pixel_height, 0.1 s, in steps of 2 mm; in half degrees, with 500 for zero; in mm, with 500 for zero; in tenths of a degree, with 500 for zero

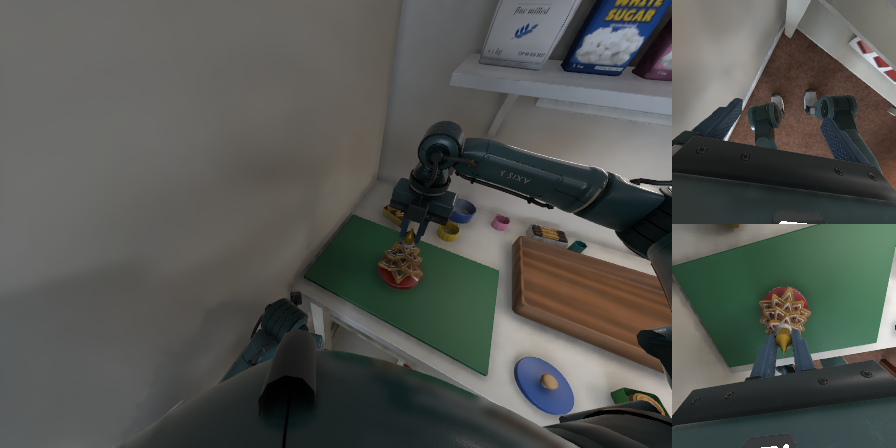R 166 380 354, -1 100 0, 87 1 -50, 22. L -84 601 164, 1 100 0, 98 -1 -21, 110. Base. Camera 1315, 0 70 71, 100 0 0

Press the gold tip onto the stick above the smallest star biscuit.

R410233468500500500478 L299359357500500500500 B500500500
